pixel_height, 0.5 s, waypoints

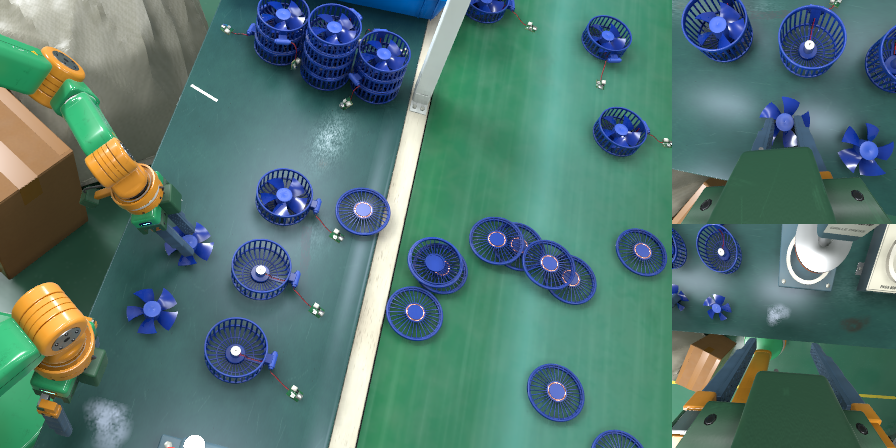R -157 986 297, 0 100 0, -23 0 -97, 80. L -58 1174 609, 44 90 0, 4 -2 -100, 29. Camera 1198, 13 87 48, 99 -15 0

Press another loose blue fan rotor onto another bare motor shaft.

R078391211 L186236029500500501471
